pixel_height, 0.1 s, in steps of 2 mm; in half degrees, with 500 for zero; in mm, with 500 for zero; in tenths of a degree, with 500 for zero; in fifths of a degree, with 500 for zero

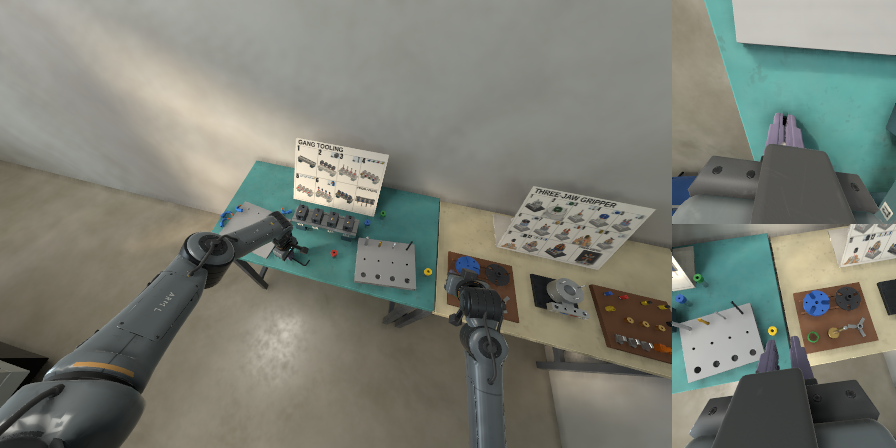R 380 690 216, 26 79 56, 95 -11 -29, 20. L -202 921 377, 0 100 -1, 52 1 86, 6. Base. Head 15 60. Camera 1795, 0 86 51, 100 0 0

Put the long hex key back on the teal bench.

R456275552 L289256436500500500494 B500500500
